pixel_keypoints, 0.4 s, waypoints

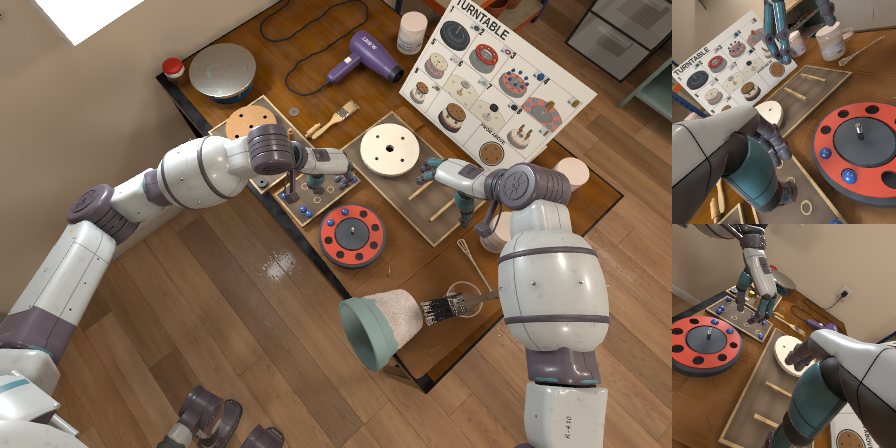R 248 -57 859, 2 34 94, -61 -75 28, 119, tips 21 -14 151, 30 130 153, 6 130 154. L -15 -100 960, 1 34 94, -91 40 -14, 33, tips 21 -31 153, 34 -85 155, 9 -84 154. Base. Camera 1695, -1 -34 -94

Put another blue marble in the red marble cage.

R621427500t501500500i500500500m500500500 L478382530471424526492411527t500500500i500500500m500499500 B500500500
